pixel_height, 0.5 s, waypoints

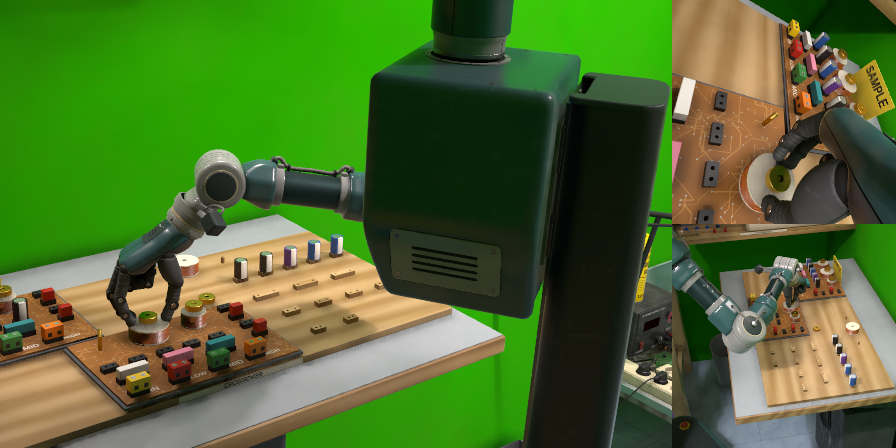R -240 647 1292, 1 100 1, -98 1 -21, 34, tips 15 22 124, 24 71 125, 6 71 125, -10 40 65, -21 40 58. Base. Camera 705, 2 36 93, 100 -4 0

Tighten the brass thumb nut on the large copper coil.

R147312059499381500501t500500500i501500501m500500500r500501500l500500501 B500500500
